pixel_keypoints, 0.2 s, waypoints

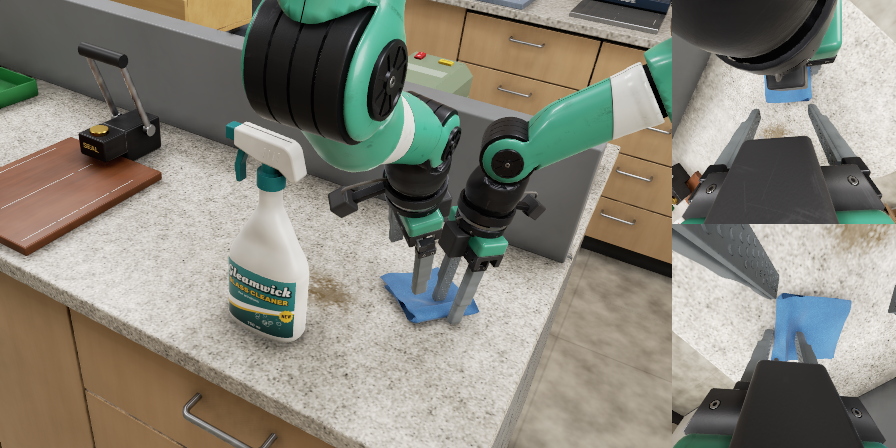R 153 108 879, -18 79 58, -35 -61 71, 33. L 91 45 825, 4 55 83, 30 79 -54, 71. Base. Camera 575, 8 -83 -55

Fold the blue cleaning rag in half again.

R637514500618635502602599498 L575469500 B500500500
